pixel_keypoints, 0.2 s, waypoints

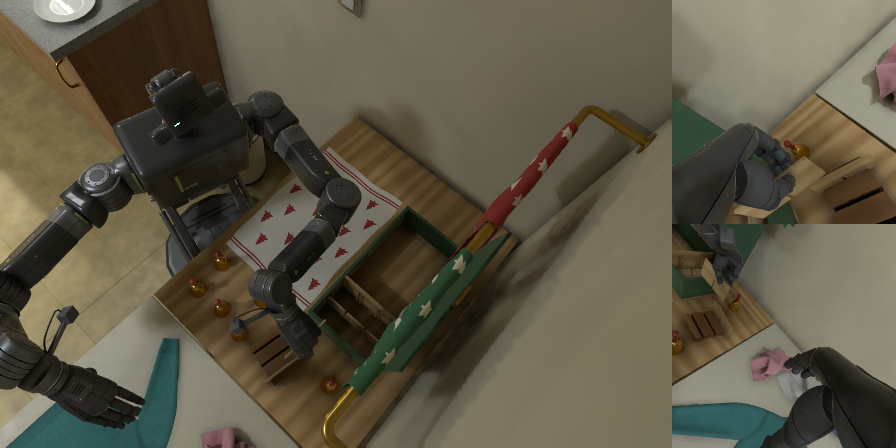R -446 336 904, -7 41 91, 90 42 -13, 96, tips 15 -12 123, 21 106 124, 4 106 125, -13 107 122, -28 104 102. L -95 295 1086, -7 41 91, -65 -71 27, 0, tips 15 -41 123, 23 -56 125, 6 -55 125, -10 -42 56, -22 -42 51. Base. Camera 2052, 7 -41 -91

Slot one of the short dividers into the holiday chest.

R253739500255727500303767500t500500500i500500500m500500500r500500500l500500500 L478660506474670506479679506t503483492i499509497m500509496r500500500l501500501 B500500500
